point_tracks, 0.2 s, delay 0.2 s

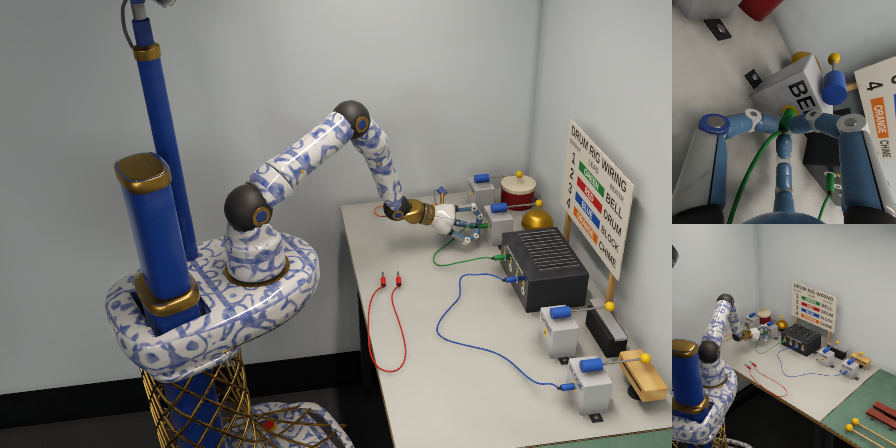R 404 8 2107, 95 21 24, 24 4 -97, 14, tips 0 -15 132, 13 7 132, -13 7 132. Base. Camera 1188, -6 -85 -53
0: (439.4, 216.7, 2.078)
1: (475.7, 225.7, 2.124)
2: (480.9, 226.2, 2.091)
3: (0.000, -0.015, 0.132)
4: (0.013, 0.007, 0.132)
5: (-0.013, 0.007, 0.132)
base: (0.000, 0.000, 0.000)

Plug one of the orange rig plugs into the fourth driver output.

0: (437.6, 212.2, 2.070)
1: (472.1, 222.8, 2.125)
2: (479.7, 223.5, 2.079)
3: (0.000, -0.022, 0.132)
4: (0.019, 0.011, 0.132)
5: (-0.019, 0.011, 0.133)
